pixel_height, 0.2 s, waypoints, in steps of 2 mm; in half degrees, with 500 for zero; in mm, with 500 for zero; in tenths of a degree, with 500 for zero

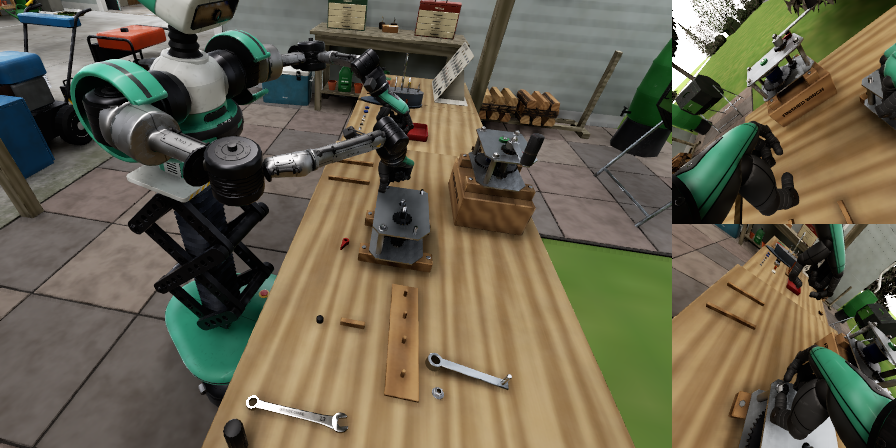R 162 486 776, 0 100 0, 43 0 90, 9, tips 18 30 107, 18 64 108, 6 44 71, -10 41 63, -21 40 57. L 195 424 981, 0 100 0, -100 0 10, 16, tips 17 -25 106, 17 -68 107, 6 -43 74, -10 -40 66, -21 -39 60. Base. Camera 1447, 3 62 78, 100 -5 0

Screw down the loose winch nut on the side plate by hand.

R385187481500500500503t495499500i505502500m500500499r500500499l500500500 L391135511500500500501t500500500i500500500m499500500r500500500l500500500 B500500500
